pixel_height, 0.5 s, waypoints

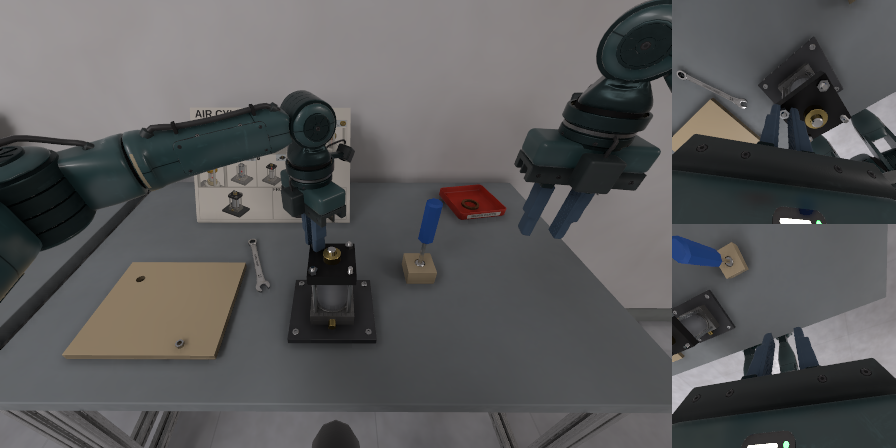R 273 241 304, 0 100 0, 99 0 -17, 28. L -37 336 385, 0 100 0, 62 0 -79, 13. Base. Head 0 38. Camera 497, 0 62 79, 100 0 0

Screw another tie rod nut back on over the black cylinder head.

R542225256 L314239162500476500515 B500500500 E501499
